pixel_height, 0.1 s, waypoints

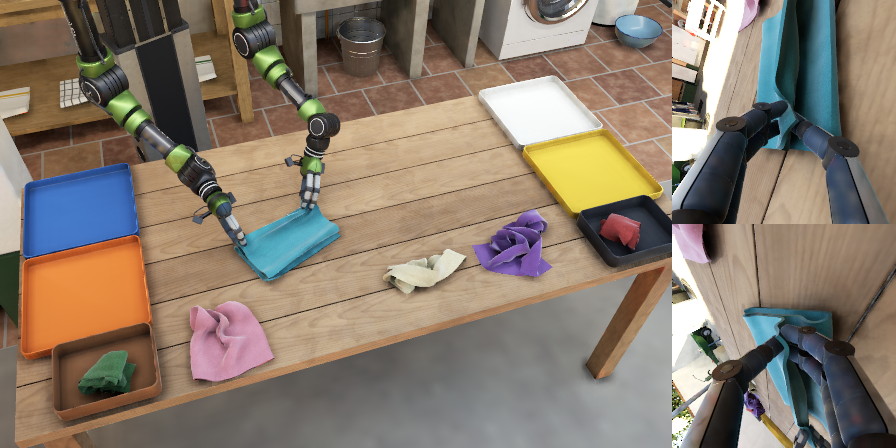R -271 1335 1144, 48 75 -46, -37 65 67, 0, tips 0 -7 147, 12 5 147, -12 5 148. L -92 1334 1283, -11 53 -84, -41 74 52, 0, tips 0 8 147, 12 -4 148, -12 -6 148. Base. Camera 1393, 0 74 67, 100 0 0

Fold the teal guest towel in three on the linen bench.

R252242106508500509500t500512495i500491496m500491496 L322207108506494496500t500488495i500510496m500509496 B500500500
